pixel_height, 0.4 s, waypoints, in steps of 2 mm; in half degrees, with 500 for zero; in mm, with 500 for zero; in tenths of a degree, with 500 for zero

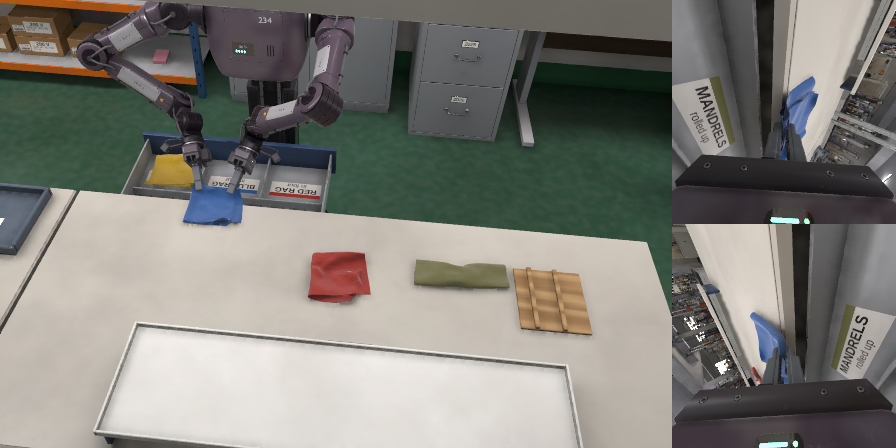R -372 1308 1402, 20 55 -81, 5 82 57, 7. L -274 1307 1390, -35 55 -76, -6 -82 -57, 7. Base. Camera 2130, 2 72 69, 100 -3 0

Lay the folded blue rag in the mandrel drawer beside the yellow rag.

R203171414541500496501 L234174414541500497501 B500500500
